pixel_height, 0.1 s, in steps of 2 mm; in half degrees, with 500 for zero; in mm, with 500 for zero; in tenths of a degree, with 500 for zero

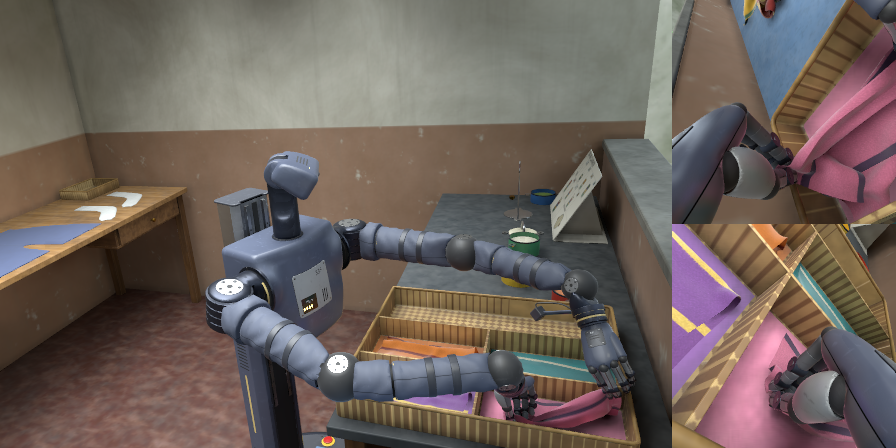R 316 829 956, 16 99 -4, 32 -2 95, 0, tips 14 38 125, 21 50 125, 3 49 126, -13 47 122, -28 49 109. L 508 752 920, 39 91 -16, 35 2 94, 0, tips 13 -39 125, 21 -50 125, 4 -50 126, -13 -47 122, -27 -49 109. Base. Camera 1630, -3 34 94, 100 8 0

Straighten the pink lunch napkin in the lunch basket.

R511415401t502520493i499492497m501494497r500500500l500500500 L610390439t504481493i499509497m500505497r500500500l500500500 B500500500
